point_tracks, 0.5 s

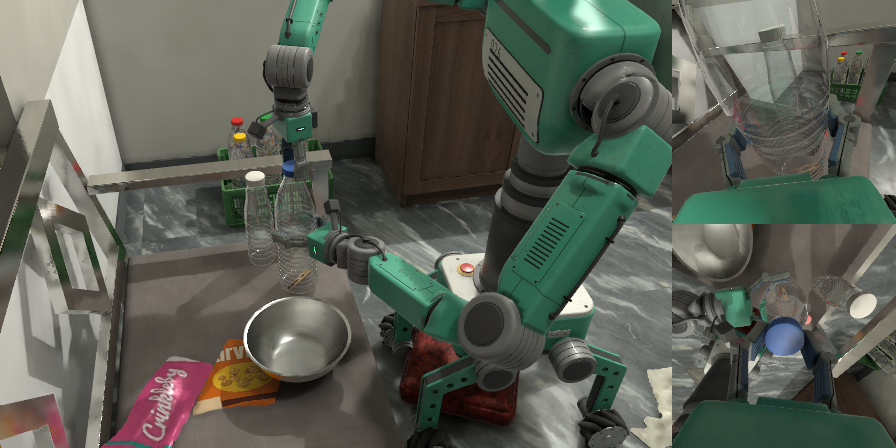R -83 -109 1250, 0 79 61, -46 -54 70, 40. L -90 4 1343, -68 -30 67, 72 -43 54, 86. Camera 988, 0 -79 -61
0: (290.9, 114.4, 1.177)
1: (299.6, 175.7, 1.229)
2: (287.0, 161.2, 1.271)
10: (331.0, 243.1, 1.263)
11: (311.5, 214.6, 1.372)
12: (273.9, 236.0, 1.314)

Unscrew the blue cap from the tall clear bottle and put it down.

0: (290.5, 113.7, 1.176)
1: (298.2, 174.0, 1.231)
2: (287.7, 161.9, 1.266)
10: (331.2, 244.5, 1.264)
11: (311.2, 216.5, 1.373)
12: (274.6, 237.0, 1.316)
